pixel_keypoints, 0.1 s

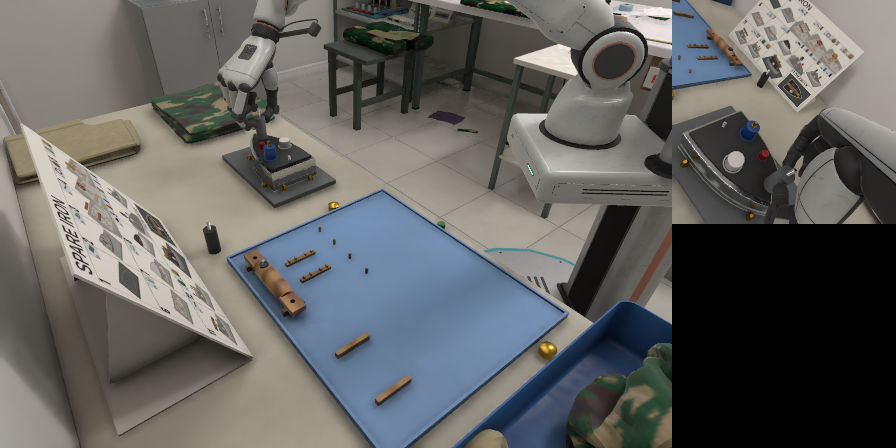R -184 -234 1040, 2 79 61, -56 52 -65, 12, tips 25 43 155, 25 88 156, 9 64 99, -14 59 87, -31 58 79. Base. Camera 551, -2 -79 -61

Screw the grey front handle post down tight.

R416278500428348502417358498t495498499i505502499m500500500r500500499l501500500 B500500500
